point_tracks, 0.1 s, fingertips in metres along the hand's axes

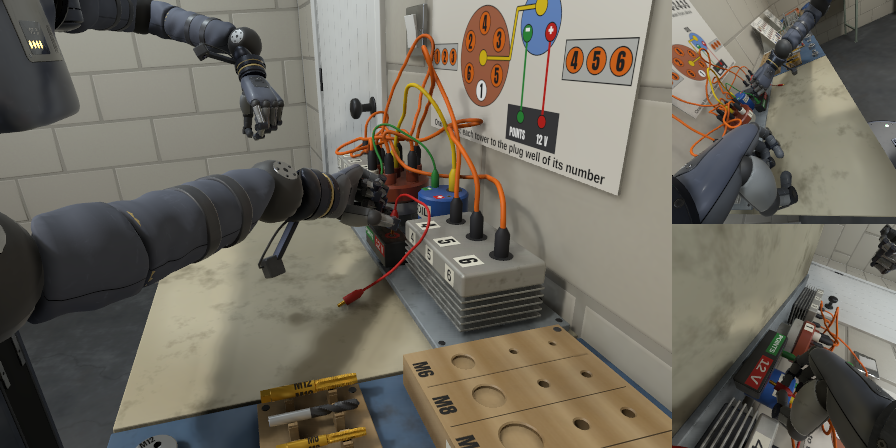R 95 -9 665, 95 25 19, -10 -31 94, 0, tips 19 35 106, 19 55 108, 7 46 62, -10 44 55, -22 43 51. L -173 -175 948, -9 96 28, -53 -28 80, 11, tips 17 -29 106, 18 -65 107, 7 -44 74, -10 -40 66, -22 -39 59. Base. Camera 321, -6 -93 -37
0: (321.4, 196.2, 0.643)
1: (400.8, 219.3, 0.656)
2: (397.5, 215.1, 0.675)
3 thumb: (0.019, 0.035, 0.106)
4 index: (0.019, 0.055, 0.108)
5 middle: (0.007, 0.046, 0.062)
6 ring: (-0.010, 0.044, 0.055)
7 little: (-0.022, 0.043, 0.051)
10: (255.0, 80.5, 0.915)
11: (250.2, 139.1, 0.961)
12: (255.9, 141.1, 0.936)
13 thumb: (0.017, -0.029, 0.106)
14 index: (0.018, -0.065, 0.107)
15 middle: (0.007, -0.044, 0.074)
16 ring: (-0.010, -0.040, 0.066)
17 little: (-0.022, -0.039, 0.059)
base: (0.000, 0.000, 0.000)

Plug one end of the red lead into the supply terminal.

0: (321.0, 199.1, 0.645)
1: (400.2, 221.9, 0.657)
2: (397.0, 217.8, 0.676)
3 thumb: (0.020, 0.045, 0.101)
4 index: (0.021, 0.045, 0.102)
6 ring: (-0.010, 0.043, 0.056)
7 little: (-0.022, 0.042, 0.051)
10: (255.0, 80.5, 0.915)
11: (250.2, 139.1, 0.961)
12: (255.9, 141.0, 0.936)
14 index: (0.017, -0.065, 0.107)
15 middle: (0.007, -0.044, 0.073)
17 little: (-0.021, -0.039, 0.059)
